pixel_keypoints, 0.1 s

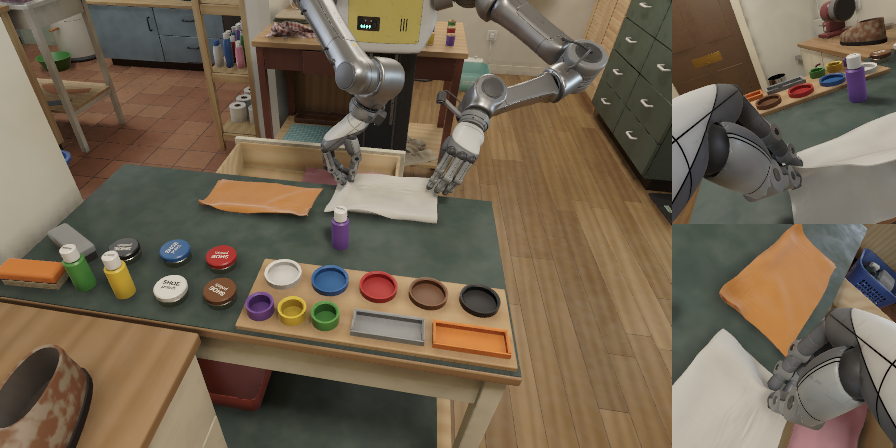R 25 -107 983, 22 78 58, -97 10 23, 0, tips 18 44 133, 25 60 135, 6 60 135, -11 55 131. L 216 -86 938, -42 83 38, 16 -35 92, 0, tips 17 -42 135, 25 -55 136, 6 -53 135, -11 -52 132. Base. Camera 1376, 0 -78 -63

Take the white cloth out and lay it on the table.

R500362510515432510507433510t501509497i499494498m500498498r500500500 L625373512597443511598447511t502484494i497510497m500504498r500500500 B500500500
